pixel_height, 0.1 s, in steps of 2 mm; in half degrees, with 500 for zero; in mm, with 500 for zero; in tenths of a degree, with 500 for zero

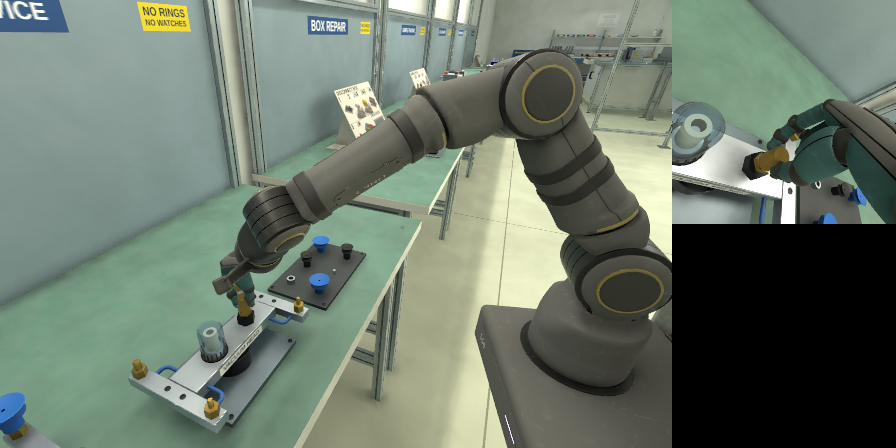R -150 376 438, 0 100 2, -68 -2 74, 0, tips 5 30 104, 22 48 105, 5 38 58. Base. Camera 1301, 0 48 88, 100 0 0

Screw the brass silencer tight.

R242299462500500500499t509508497i495492496m500500499 B500500500
